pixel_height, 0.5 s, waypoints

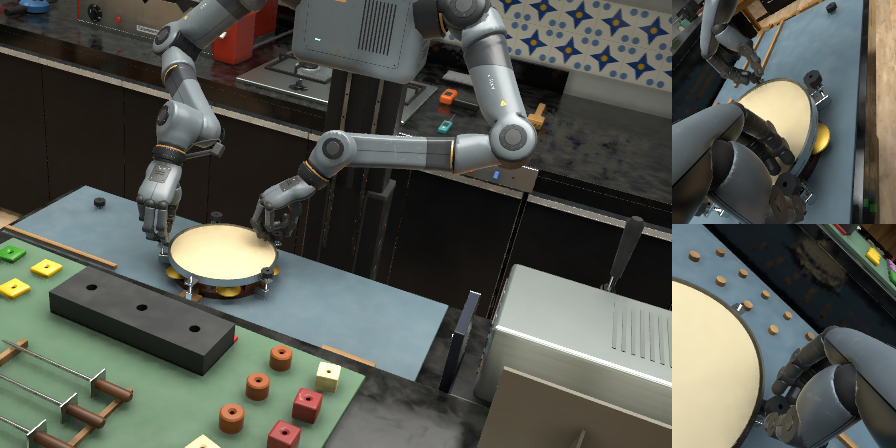R -245 733 1223, 2 100 1, -22 1 -98, 18, tips 16 29 123, 25 64 125, 6 64 124, -14 42 57. L -24 737 1286, 2 100 1, 95 -2 31, 32, tips 17 -23 123, 26 -71 125, 6 -71 124, -13 -40 66. Base. Camera 815, 7 48 88, 99 -14 0

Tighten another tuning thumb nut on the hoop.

R162231082500558502503t500498500i500501500m500502500r500500500 L275230080498433502488t500496500i500508500m500508500r500500500 B500500500
